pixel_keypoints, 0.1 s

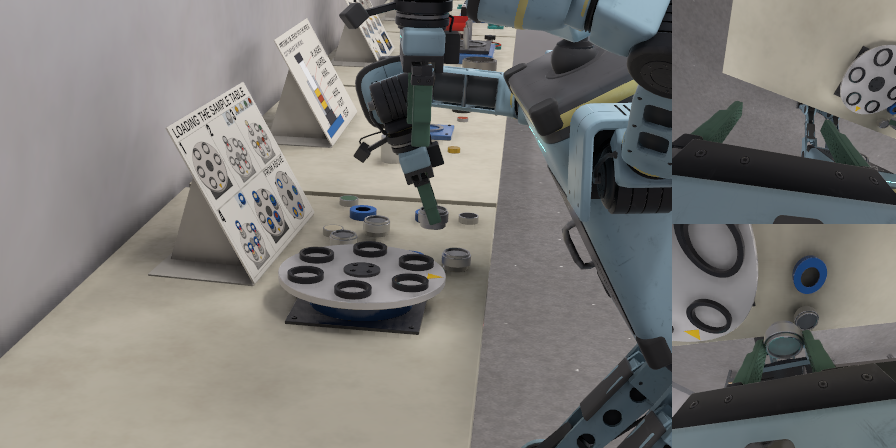R 166 -22 1919, 33 90 28, 3 -31 95, 51. L 100 -121 1364, -2 95 31, 2 -31 95, 110. Base. Camera 688, 2 -95 -31

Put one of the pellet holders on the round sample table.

R566391474588498477587482473 L584203500578334500583369500 B500500500
